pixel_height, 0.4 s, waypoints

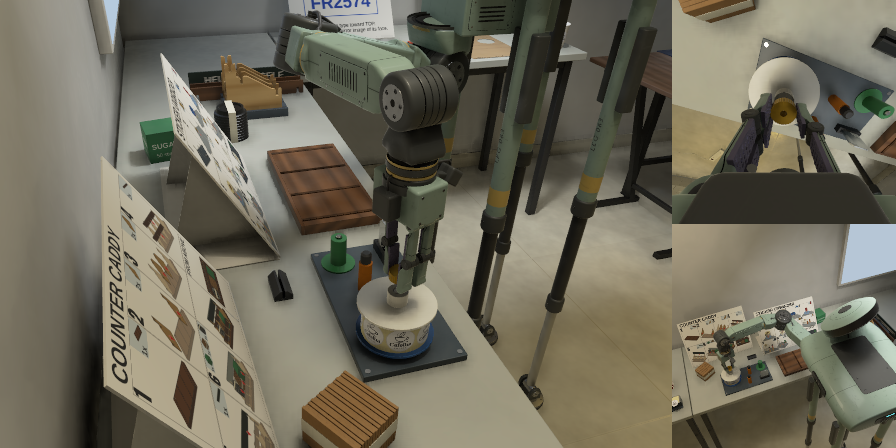R 99 474 614, 0 100 0, -58 0 82, 30. Base. Camera 612, 1 55 84, 100 -2 0

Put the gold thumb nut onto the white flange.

R399275126500500500491 B499500500
